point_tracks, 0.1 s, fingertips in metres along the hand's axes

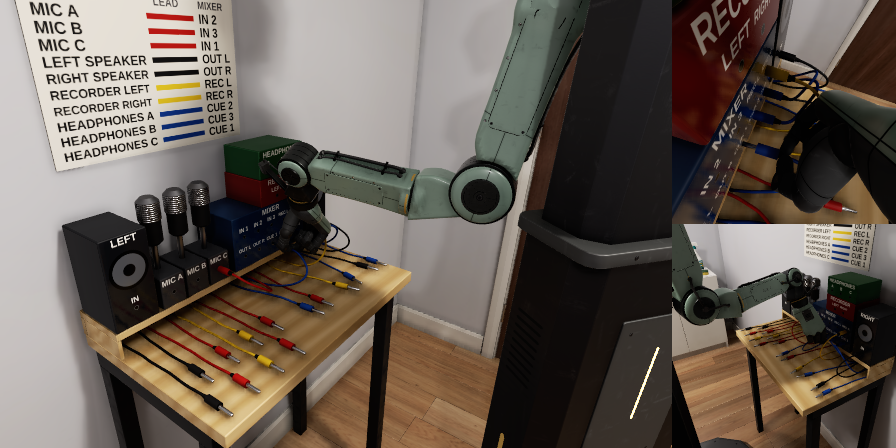R -109 68 1016, -45 83 33, 62 2 78, 0, tips 22 46 128, 25 66 131, 8 53 76, -14 51 68. Base. Camera 539, 2 -92 -39
0: (310.5, 209.1, 0.977)
1: (285.8, 251.9, 1.009)
2: (291.7, 251.7, 1.024)
3 thumb: (0.022, 0.046, 0.128)
4 index: (0.025, 0.066, 0.131)
5 middle: (0.008, 0.053, 0.076)
6 ring: (-0.014, 0.051, 0.068)
base: (0.000, 0.000, 0.000)

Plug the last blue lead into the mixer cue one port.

0: (307.9, 208.6, 0.974)
1: (284.9, 251.0, 1.013)
2: (291.0, 250.3, 1.028)
3 thumb: (0.023, 0.054, 0.124)
4 index: (0.027, 0.058, 0.126)
